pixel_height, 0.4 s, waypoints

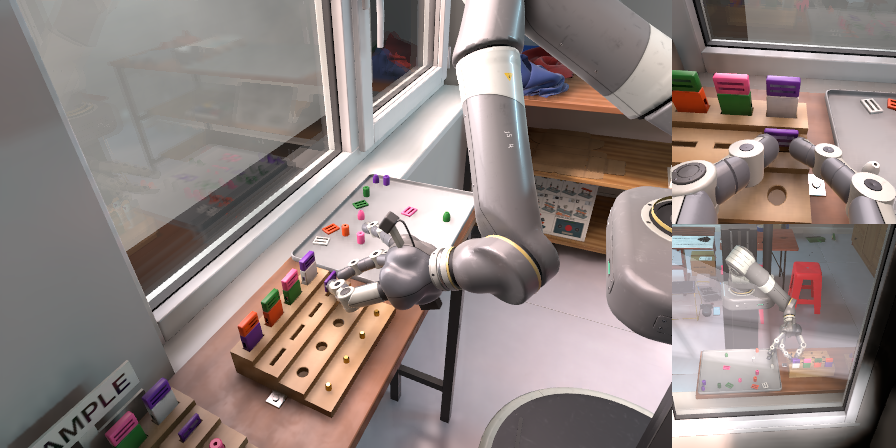R -27 487 555, -79 43 44, 49 0 87, 8, tips 0 -17 176, 30 114 165, 0 15 178, -30 114 165. Camera 552, -5 56 83, 100 8 0

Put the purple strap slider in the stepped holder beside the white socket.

R343282060501499500492t500502499i500500500m500497498r500500500
